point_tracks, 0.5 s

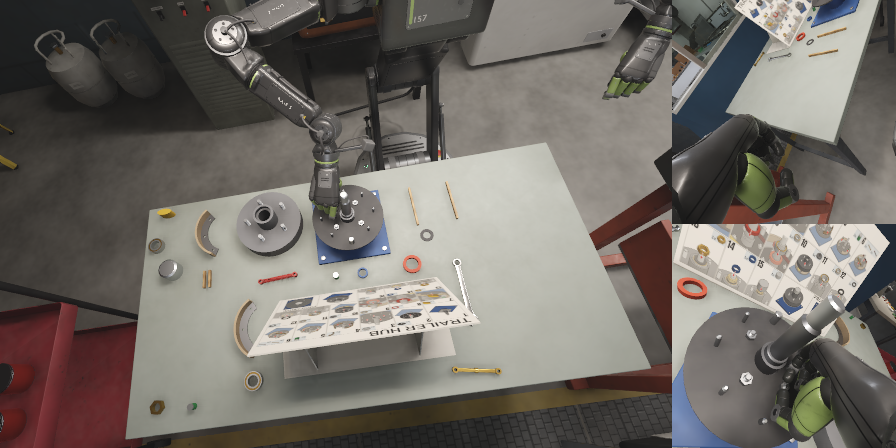R 1 -47 940, 14 40 90, -17 91 -38, 1, tips 18 35 105, 18 59 106, 6 43 71, -10 41 63, -21 40 57. L 693 -335 877, 12 40 91, 54 -80 28, 8, tips 18 -31 106, 18 -63 108, 7 -43 74, -10 -40 66, -22 -39 60. Base. Camera 1761, -11 -40 -91
0: (328.3, 183.7, 0.831)
1: (335.9, 202.4, 0.944)
2: (334.6, 209.5, 0.936)
3: (0.018, 0.035, 0.105)
4: (0.018, 0.059, 0.106)
5: (0.006, 0.043, 0.071)
6: (-0.010, 0.041, 0.063)
7: (-0.021, 0.040, 0.057)
10: (638.9, 51.4, 0.768)
11: (608.4, 87.7, 0.881)
12: (605.0, 95.2, 0.873)
13: (0.018, -0.031, 0.106)
14: (0.018, -0.063, 0.108)
15: (0.007, -0.043, 0.074)
16: (-0.010, -0.040, 0.066)
17: (-0.022, -0.039, 0.060)
base: (0.000, 0.000, 0.000)

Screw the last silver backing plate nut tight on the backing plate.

0: (329.2, 182.5, 0.833)
1: (338.9, 204.4, 0.941)
2: (332.3, 207.4, 0.939)
3: (0.019, 0.041, 0.103)
4: (0.019, 0.053, 0.104)
5: (0.006, 0.043, 0.067)
6: (-0.010, 0.040, 0.059)
7: (-0.021, 0.040, 0.054)
10: (639.3, 51.7, 0.768)
11: (608.7, 87.9, 0.881)
12: (605.3, 95.4, 0.873)
14: (0.018, -0.063, 0.107)
17: (-0.021, -0.039, 0.059)
